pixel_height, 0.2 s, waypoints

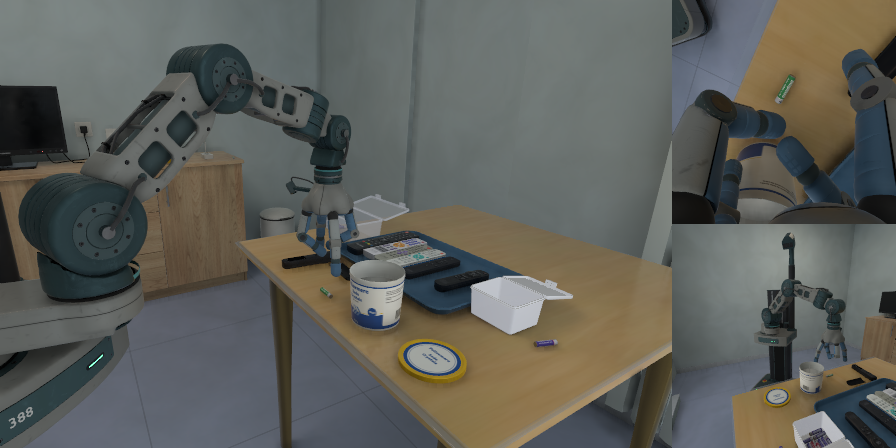R -15 338 874, 0 100 0, 97 0 24, 0, tips 0 -11 148, 78 0 164, 0 5 133, -78 0 164. Camera 443, 0 30 95, 100 -1 0

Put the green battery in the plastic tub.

R326255097500499500500t500496504i498500501m500498500r502500500
